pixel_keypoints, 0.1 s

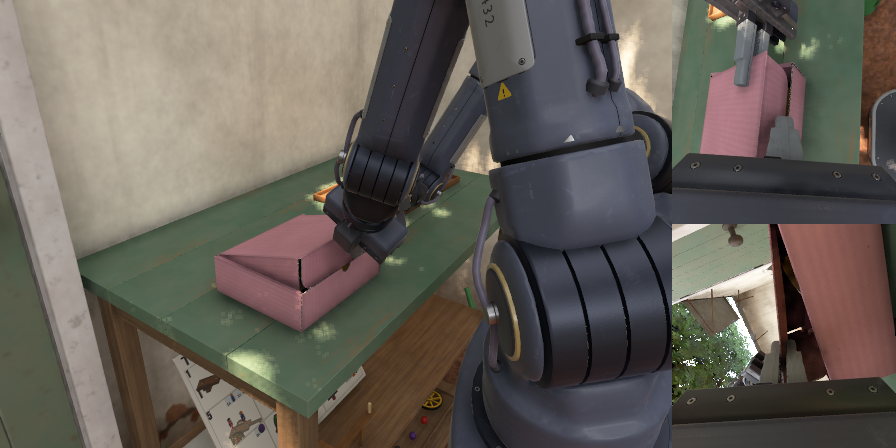R 24 -7 805, -64 34 -68, 21 94 27, 6. L 30 37 740, -9 44 90, 71 66 -26, 0. Base. Camera 427, 0 -91 -41

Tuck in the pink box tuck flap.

R554462502513488502515504501 L531479497525541497514525498 B500500500
